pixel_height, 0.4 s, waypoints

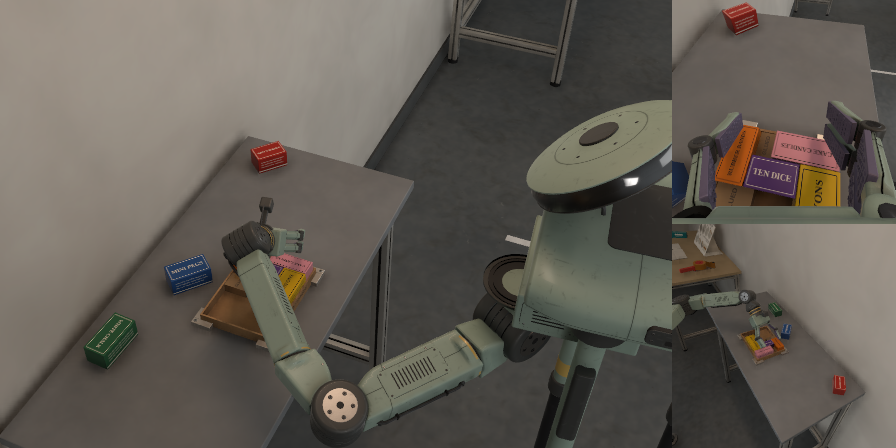R -127 1299 1357, 17 64 75, 98 0 -22, 89. Camera 1404, 0 68 73, 100 0 0

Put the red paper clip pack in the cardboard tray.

R272191105502469500500
